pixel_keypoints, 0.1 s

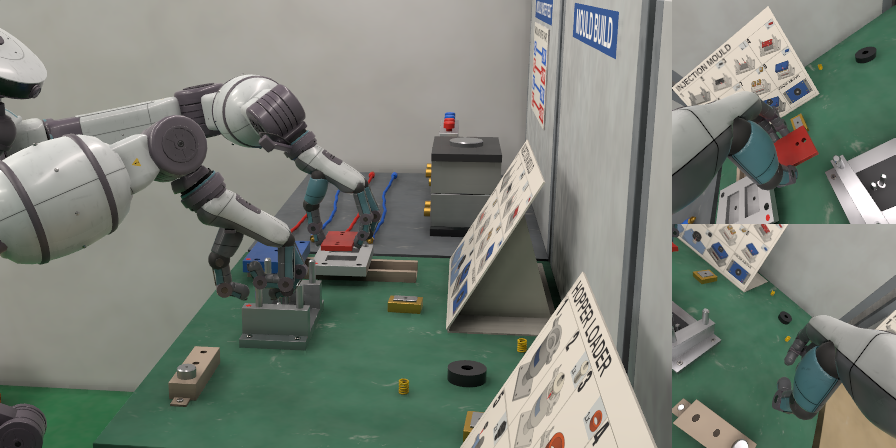R -110 109 1350, -1 97 25, 100 0 4, 12, tips 24 35 133, 26 82 136, 9 54 93. L 8 22 1729, 2 97 25, -99 -1 12, 50, tips 22 -22 153, 34 -92 154, 9 -93 154. Camera 1381, -1 -97 -25

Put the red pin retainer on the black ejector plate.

R422491500409612500435612500i500500500m500500499 L484422473469519473500521474t502475495i499514497m499513496
